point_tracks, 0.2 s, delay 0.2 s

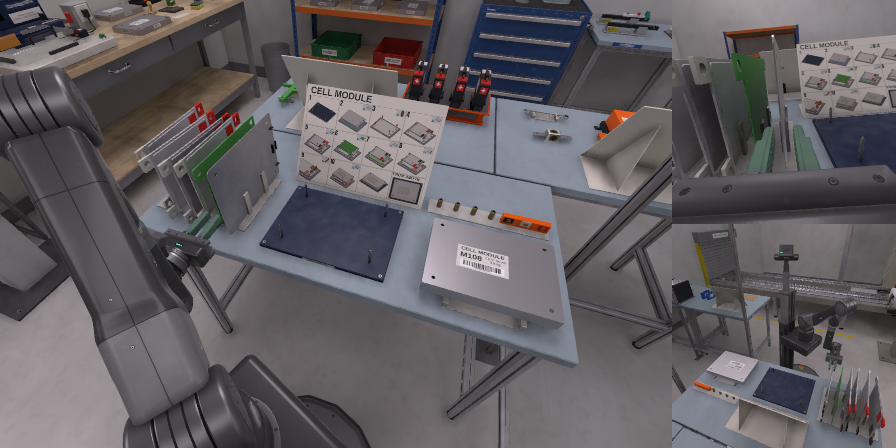R -306 -12 760, 34 -69 64, 94 25 -23, 21. Base. Head -50 48. Camera 667, 0 -67 -74
0: (177.9, 255.1, 0.684)
1: (203.1, 215.9, 0.765)
2: (217.3, 220.0, 0.756)
base: (0.000, 0.000, 0.000)
head: (-0.871, 0.832)

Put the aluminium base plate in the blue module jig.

0: (192.3, 237.7, 0.722)
1: (214.8, 201.8, 0.802)
2: (228.5, 205.6, 0.792)
base: (0.000, 0.000, 0.001)
head: (-0.870, 0.832)
